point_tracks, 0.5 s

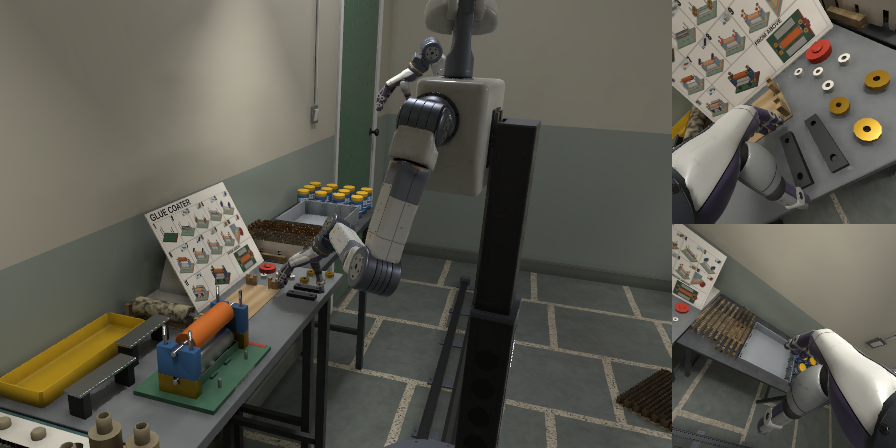R 202 -394 1882, -4 95 30, -91 -15 38, 96, tips 15 -12 123, 21 106 124, 4 106 125, -13 107 122, -28 104 102. L -98 182 1618, -5 95 31, 95 14 -29, 96, tips 15 12 123, 22 -106 124, 4 -106 125, -13 -107 122, -28 -104 102. Base. Camera 701, 4 -95 -30
0: (396.6, 71.4, 1.845)
1: (410.5, 109.1, 1.860)
2: (378.1, 106.5, 1.903)
3: (0.015, -0.012, 0.123)
4: (0.021, 0.106, 0.124)
5: (0.004, 0.106, 0.125)
6: (-0.013, 0.107, 0.122)
7: (-0.028, 0.104, 0.102)
10: (302.9, 246.6, 1.581)
11: (320.1, 288.4, 1.601)
12: (283.4, 281.5, 1.634)
13: (0.015, 0.012, 0.123)
14: (0.022, -0.106, 0.124)
15: (0.004, -0.106, 0.125)
16: (-0.013, -0.107, 0.122)
17: (-0.028, -0.104, 0.102)
base: (0.000, 0.000, 0.000)

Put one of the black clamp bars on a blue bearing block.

0: (396.5, 71.4, 1.845)
1: (410.5, 109.1, 1.860)
2: (378.1, 106.5, 1.903)
10: (302.7, 251.0, 1.585)
11: (319.9, 292.6, 1.605)
12: (283.2, 285.6, 1.639)
15: (0.004, -0.107, 0.125)
17: (-0.028, -0.104, 0.103)
